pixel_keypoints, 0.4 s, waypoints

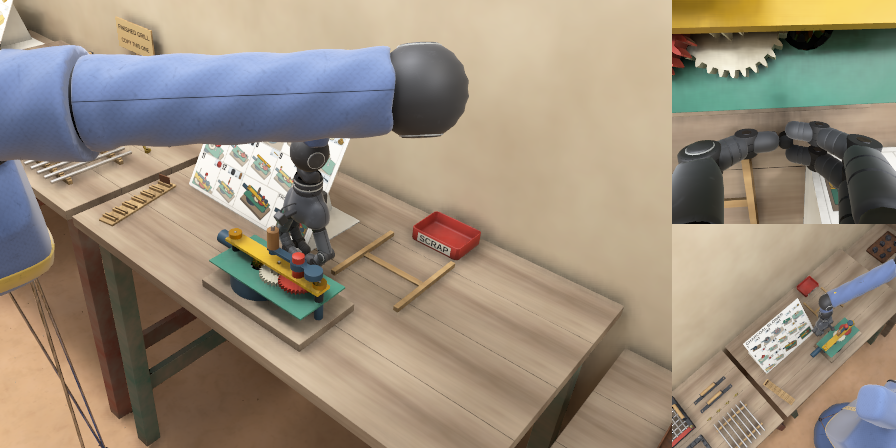R -67 74 1423, -6 81 58, -68 -46 57, 6, tips 0 -17 159, 15 11 160, -15 13 160. Base. Camera 889, 4 -83 -56

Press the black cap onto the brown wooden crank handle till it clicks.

R468413447469491451463485448t500502499i500499500m500498499 B500500500
